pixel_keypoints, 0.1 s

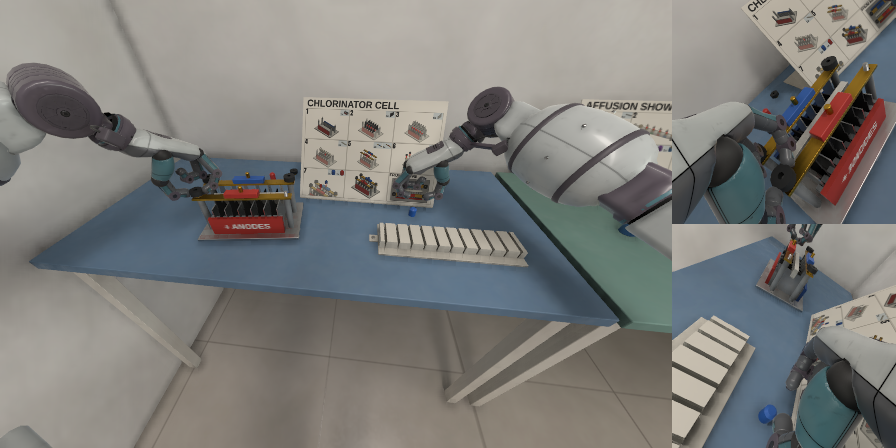R 227 -73 635, 1 76 65, -99 -11 13, 19, tips 25 31 133, 25 86 135, 9 54 93. L -339 -73 546, 1 76 65, -45 58 -68, 4, tips 12 -40 134, 40 -74 135, 9 -56 87. Camera 414, 0 -76 -65

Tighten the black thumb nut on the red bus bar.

R589401500t500500500i500500500m500500500 L338383502355460497366449506t496503499i502497499m500500500
